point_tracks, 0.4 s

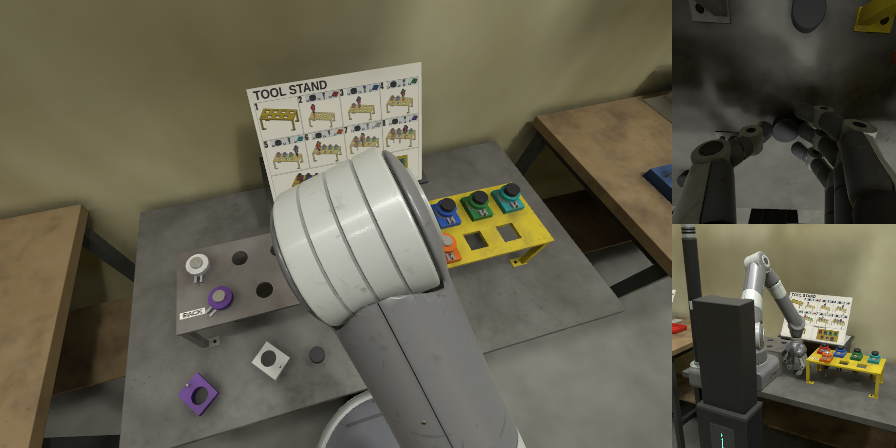R 94 156 845, 0 54 84, 97 -22 13, 33, tips 0 -27 175, 30 22 177, 0 29 178, -30 22 177. Base. Camera 839, 0 -54 -84
0: (374.5, 261.7, 0.744)
1: (360.6, 283.2, 0.842)
2: (379.2, 278.5, 0.849)
3: (0.000, -0.027, 0.175)
4: (0.030, 0.022, 0.177)
5: (0.000, 0.029, 0.178)
6: (-0.030, 0.022, 0.177)
base: (0.000, 0.000, 0.000)

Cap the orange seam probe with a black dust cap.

0: (375.6, 258.9, 0.736)
1: (364.1, 280.3, 0.835)
2: (377.6, 276.9, 0.840)
3: (0.000, -0.021, 0.173)
5: (0.000, 0.021, 0.176)
